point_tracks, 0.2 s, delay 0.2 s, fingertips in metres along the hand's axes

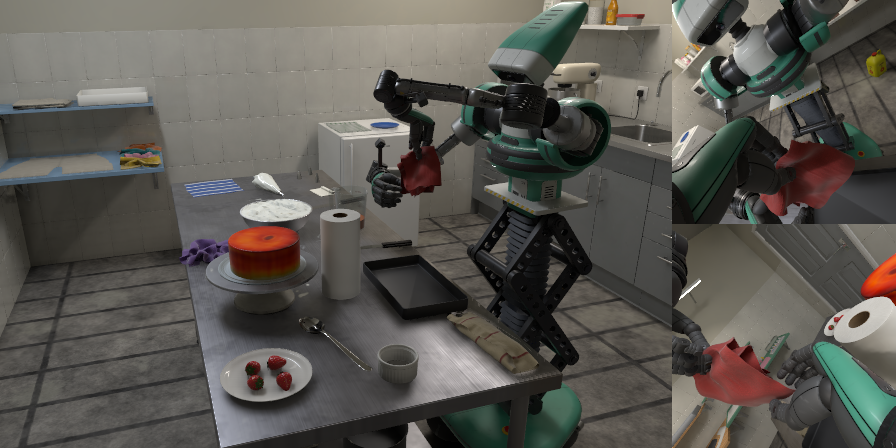R 187 -96 1629, 69 27 -67, -72 24 -65, 28, tips 15 25 124, 21 69 125, 4 68 125, -12 68 122, -28 70 109. L 229 -187 1561, 8 92 39, -77 31 -56, 0, tips 15 -37 125, 20 -51 126, 4 -50 127, -13 -47 122, -28 -49 109. Base. Camera 1594, -1 -94 -34
0: (370.6, 178.9, 1.709)
1: (407.9, 186.6, 1.644)
2: (396.7, 190.2, 1.613)
3 thumb: (0.015, 0.025, 0.124)
4 index: (0.021, 0.069, 0.125)
5 middle: (0.004, 0.068, 0.125)
6 ring: (-0.012, 0.068, 0.122)
7 little: (-0.028, 0.070, 0.109)
10: (420.0, 107.8, 1.514)
11: (418.5, 153.6, 1.555)
12: (423.7, 151.8, 1.567)
13 thumb: (0.015, -0.037, 0.125)
14 index: (0.020, -0.051, 0.126)
15 middle: (0.004, -0.050, 0.127)
16 ring: (-0.013, -0.047, 0.122)
17 little: (-0.028, -0.049, 0.109)
base: (0.000, 0.000, 0.000)

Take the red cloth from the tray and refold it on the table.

0: (370.5, 178.8, 1.707)
1: (406.7, 186.8, 1.639)
2: (398.3, 189.5, 1.615)
3 thumb: (0.015, 0.030, 0.124)
4 index: (0.021, 0.062, 0.125)
5 middle: (0.004, 0.060, 0.125)
6 ring: (-0.012, 0.060, 0.122)
7 little: (-0.028, 0.062, 0.109)
13 thumb: (0.017, -0.058, 0.117)
14 index: (0.019, -0.040, 0.121)
15 middle: (0.005, -0.042, 0.123)
